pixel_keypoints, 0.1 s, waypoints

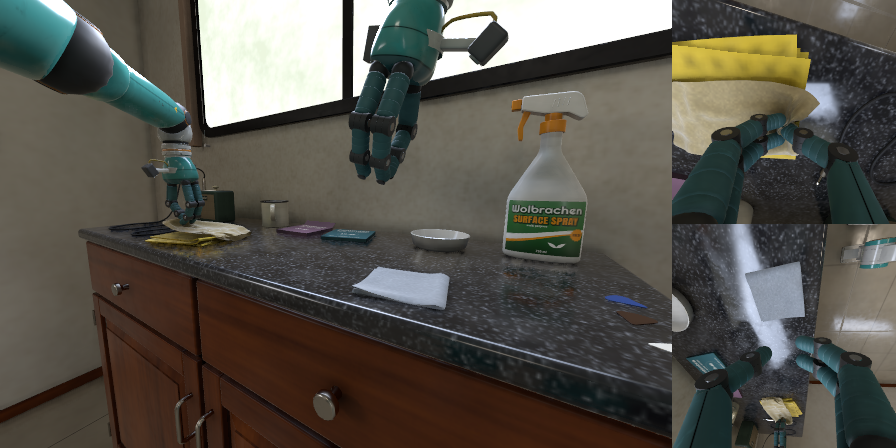R 53 -66 295, -16 92 35, -55 21 -81, 26, tips 0 -22 146, 12 21 147, -12 21 147. L -369 -12 640, 2 98 18, -93 -5 37, 0, tips 0 5 142, 12 -6 144, -12 -6 144. Head 33 8. Camera 941, 0 -99 -14

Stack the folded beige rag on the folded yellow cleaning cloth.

R572227499552410494538412506t500500500i500500500m500500500 L343419501347493502352494502t500490495i500508497m500509497 E500502
